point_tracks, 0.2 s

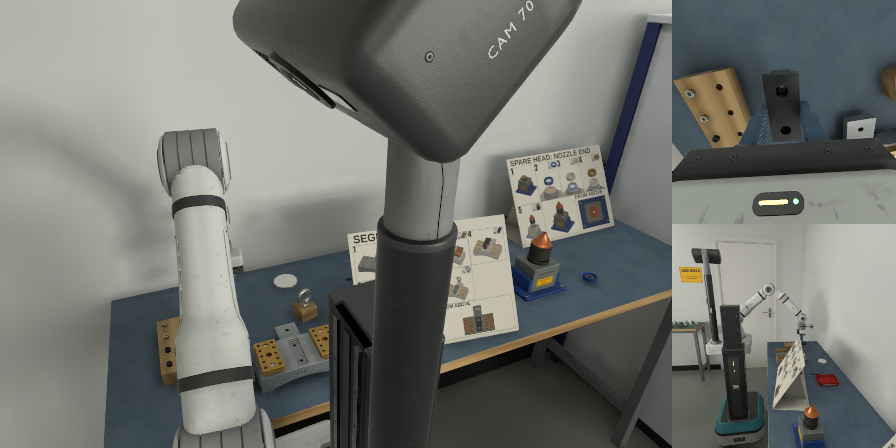R -281 178 1143, 0 87 49, 96 -13 24, 38. Base. Camera 806, 0 -88 -47
0: (216.6, 254.1, 1.084)
1: (210.8, 296.2, 1.136)
2: (234.3, 292.3, 1.149)
base: (0.000, 0.000, 0.000)

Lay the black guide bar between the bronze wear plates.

0: (233.0, 255.9, 1.056)
1: (228.7, 298.8, 1.109)
2: (248.5, 295.1, 1.121)
